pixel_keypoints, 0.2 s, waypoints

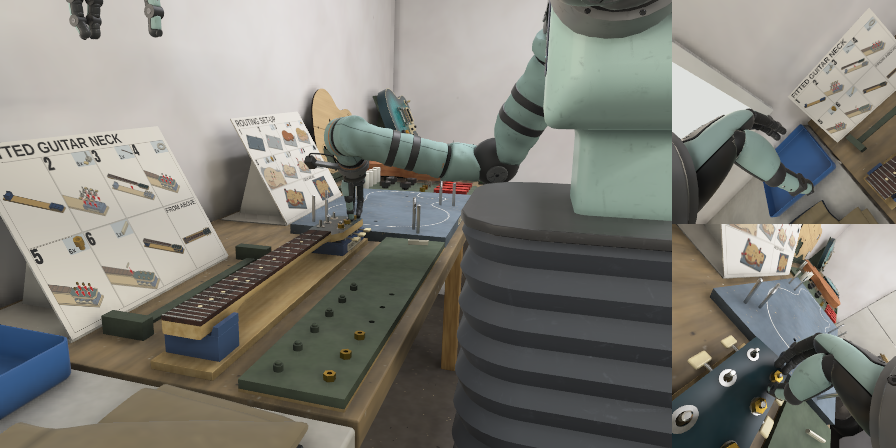R 36 -21 1224, 0 97 24, 27 -23 94, 21, tips 12 24 104, 20 58 105, 5 58 106. L -227 -209 599, 0 97 24, 94 8 -32, 70, tips 12 2 105, 18 -80 105, 3 -81 105. Base. Camera 329, 0 -97 -24

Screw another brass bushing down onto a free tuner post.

R516402500514487502517482498t500499500i500499500m500499500 L276088500t500500500i500500500m500500500 B500500500
